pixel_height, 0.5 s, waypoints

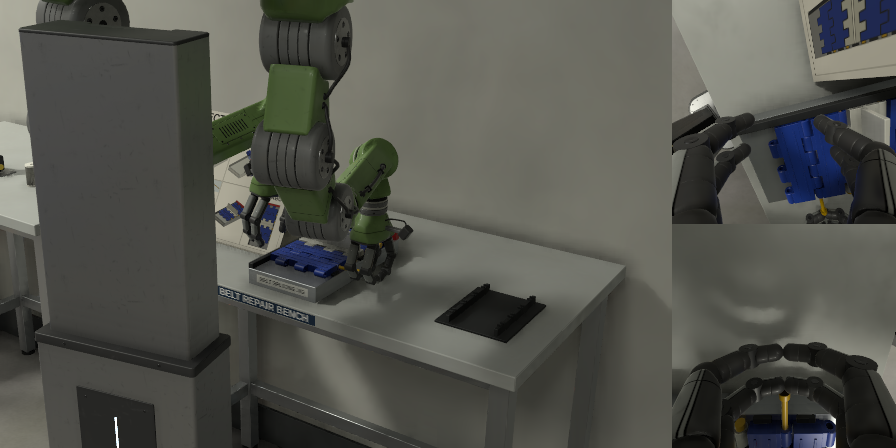R 80 763 1707, 0 100 0, -56 0 -83, 0, tips 18 -8 131, 18 7 131, -18 7 131, -18 -7 131. L -124 704 1814, 0 100 1, 77 0 64, 60, tips 18 38 146, 18 -38 147, -18 -44 147, -18 60 147. Base. Camera 795, 0 35 94, 100 -1 0

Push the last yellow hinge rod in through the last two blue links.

R351273035500500500500t500520485i500472477m500472477r500529476 L272232091500500500499t500500500i500500501m500500500r500500500 B500500500
